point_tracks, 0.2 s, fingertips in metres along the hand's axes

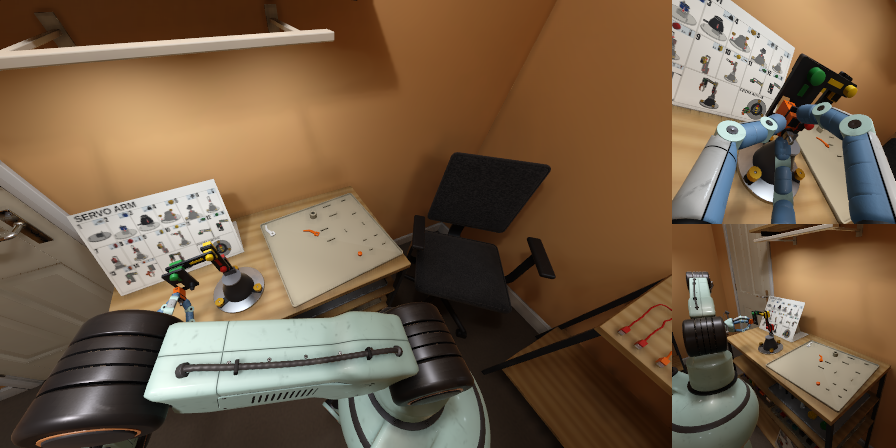R -413 201 577, -8 -77 64, 100 -9 3, 20, tips 0 -6 145, 21 11 146, -21 10 146. Base. Head -48 48. Camera 1553, 0 -67 -74
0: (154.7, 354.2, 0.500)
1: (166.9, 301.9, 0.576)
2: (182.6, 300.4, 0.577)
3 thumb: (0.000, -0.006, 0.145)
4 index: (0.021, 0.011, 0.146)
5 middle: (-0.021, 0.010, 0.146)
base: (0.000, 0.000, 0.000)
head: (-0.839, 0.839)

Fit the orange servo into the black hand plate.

0: (157.3, 350.8, 0.505)
1: (171.0, 299.2, 0.581)
2: (180.8, 298.1, 0.582)
3 thumb: (0.000, -0.004, 0.144)
4 index: (0.015, 0.009, 0.144)
5 middle: (-0.016, 0.008, 0.144)
